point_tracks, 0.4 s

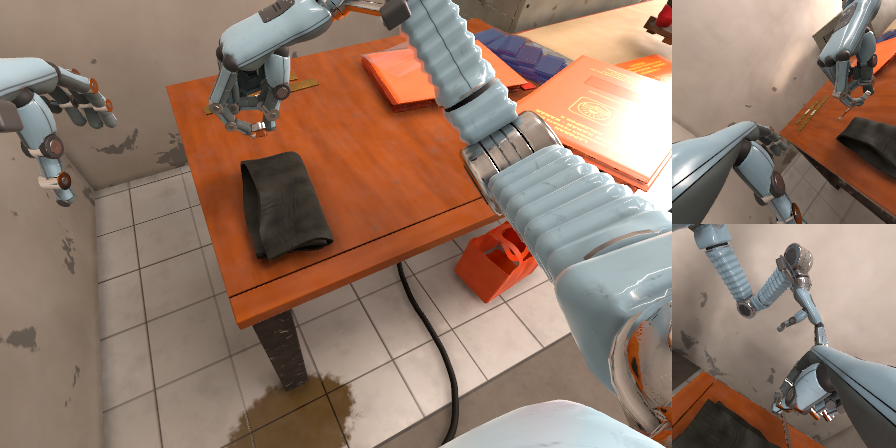R -105 -135 446, 0 62 79, -94 26 -21, 0, tips 18 75 126, 17 103 127, 6 63 81, -10 65 58, -22 62 51. L -293 -85 389, 0 61 79, 13 78 -61, 108, tips 16 -23 126, 25 -155 127, 7 -155 127, -11 -156 122, -28 -156 103. Camera 476, 0 -62 -79
0: (234.7, 23.3, 0.352)
1: (263.1, 119.7, 0.449)
2: (248.2, 122.7, 0.444)
3: (0.018, 0.075, 0.126)
4: (0.017, 0.103, 0.127)
5: (0.006, 0.063, 0.081)
6: (-0.010, 0.065, 0.058)
7: (-0.022, 0.062, 0.051)
10: (1.6, 42.4, 0.295)
11: (62.4, 189.8, 0.350)
12: (99.2, 117.3, 0.428)
13: (0.016, -0.023, 0.126)
14: (0.025, -0.155, 0.127)
15: (0.007, -0.155, 0.127)
16: (-0.011, -0.156, 0.122)
17: (-0.028, -0.156, 0.103)

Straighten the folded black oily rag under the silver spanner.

0: (241.8, 70.6, 0.356)
1: (268.4, 156.1, 0.452)
2: (253.6, 159.4, 0.448)
3: (0.018, 0.095, 0.118)
4: (0.022, 0.077, 0.119)
5: (0.007, 0.063, 0.076)
6: (-0.010, 0.065, 0.057)
7: (-0.021, 0.062, 0.051)
10: (1.7, 42.2, 0.294)
11: (62.5, 189.8, 0.350)
12: (99.3, 117.2, 0.428)
